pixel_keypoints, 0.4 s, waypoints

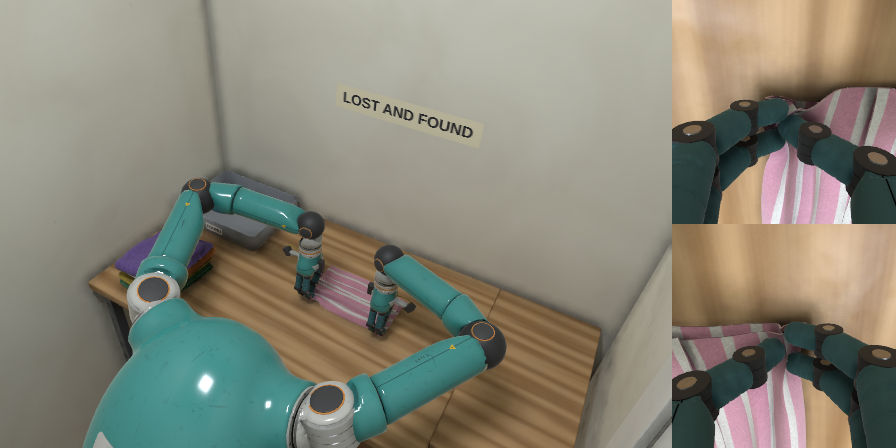R 117 266 1367, -3 78 62, -52 52 -68, 0, tips 0 -8 143, 12 8 145, -12 8 145. L -73 186 1456, -4 78 62, 54 -51 67, 0, tips 0 5 142, 12 -5 144, -12 -6 144. Base. Camera 1885, 4 -78 -63

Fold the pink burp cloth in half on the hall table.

R551582486547628487544636487t500523486i500482491m500482491 L475532485478576489472585484t500478485i500517491m500519490 B500500500
